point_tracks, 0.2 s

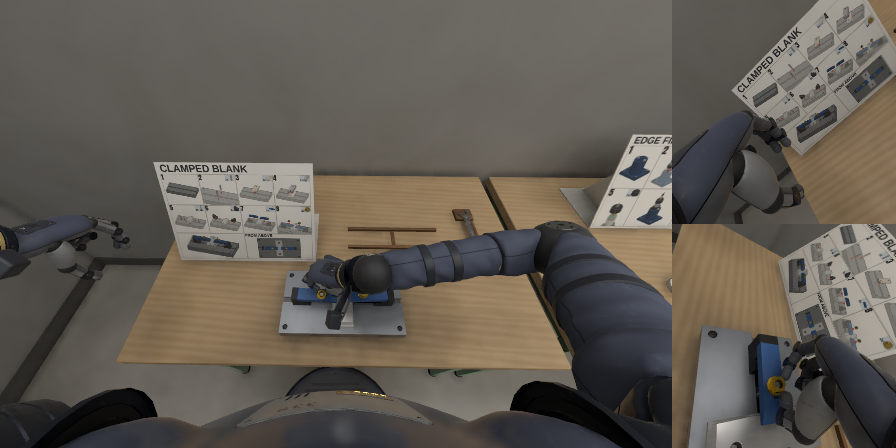R -34 170 618, -2 60 80, -84 -44 31, 3, tips 12 34 107, 21 59 109, 7 44 72, -10 41 63, -22 41 57. L -434 65 460, 0 59 81, -16 79 -58, 49, tips 15 -15 124, 24 -78 125, 6 -79 125, -10 -40 66, -21 -39 60. Base. Camera 680, 0 -59 -80
0: (320.6, 268.6, 0.522)
1: (325.6, 292.1, 0.614)
2: (318.2, 287.3, 0.622)
3: (0.012, 0.034, 0.107)
4: (0.021, 0.059, 0.109)
5: (0.007, 0.044, 0.072)
6: (-0.010, 0.041, 0.063)
7: (-0.022, 0.041, 0.057)
10: (46.0, 218.9, 0.363)
11: (93.5, 273.8, 0.439)
12: (119.4, 241.9, 0.480)
13: (0.015, -0.015, 0.124)
14: (0.024, -0.078, 0.125)
15: (0.006, -0.079, 0.125)
16: (-0.010, -0.040, 0.066)
17: (-0.021, -0.039, 0.060)
base: (0.000, 0.000, 0.000)

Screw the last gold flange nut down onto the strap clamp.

0: (320.0, 269.6, 0.521)
1: (324.5, 292.8, 0.614)
2: (318.0, 288.6, 0.620)
3: (0.018, 0.038, 0.104)
4: (0.019, 0.055, 0.106)
7: (-0.021, 0.041, 0.057)
10: (45.4, 219.1, 0.363)
11: (93.0, 274.1, 0.439)
12: (119.1, 242.1, 0.479)
14: (0.023, -0.078, 0.125)
15: (0.006, -0.078, 0.125)
16: (-0.010, -0.041, 0.066)
